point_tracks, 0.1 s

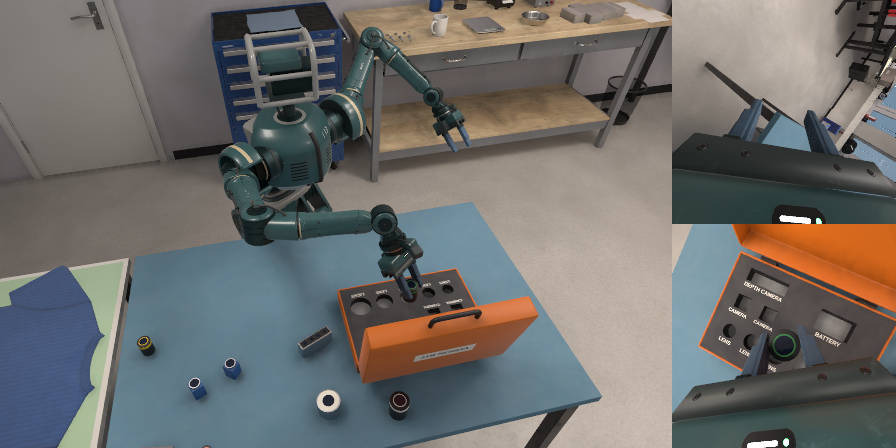R 197 165 1153, 40 84 36, -64 54 -54, 38. L 461 -287 1655, 52 85 12, 48 -18 -86, 60. Base. Camera 1857, -3 -73 -69
0: (395.4, 248.9, 1.110)
1: (418.1, 280.5, 1.168)
2: (405.6, 294.5, 1.137)
10: (444.4, 116.4, 1.641)
11: (468.3, 141.4, 1.620)
12: (452.7, 148.4, 1.689)
base: (0.000, 0.000, 0.000)

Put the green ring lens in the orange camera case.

0: (395.5, 248.7, 1.110)
1: (417.6, 281.1, 1.167)
2: (406.4, 293.5, 1.139)
10: (444.4, 116.5, 1.641)
11: (468.4, 141.4, 1.621)
12: (452.8, 148.5, 1.689)
base: (0.004, 0.001, 0.007)
